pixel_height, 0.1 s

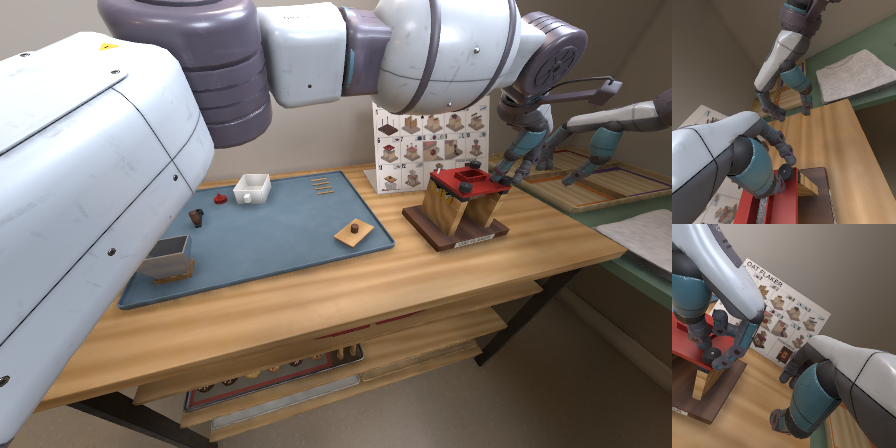R 530 234 500, -6 99 10, -22 -11 97, 45, tips 22 25 153, 29 90 155, 6 91 154. L 393 232 471, 0 100 0, -77 0 -64, 0, tips 5 -43 153, 39 -72 155, 9 -56 86. Camera 400, 0 62 78, 100 0 0

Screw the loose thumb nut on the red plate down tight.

R556169166500500500499t500499500 L506174167500500500505t503505500i497495500m500500500
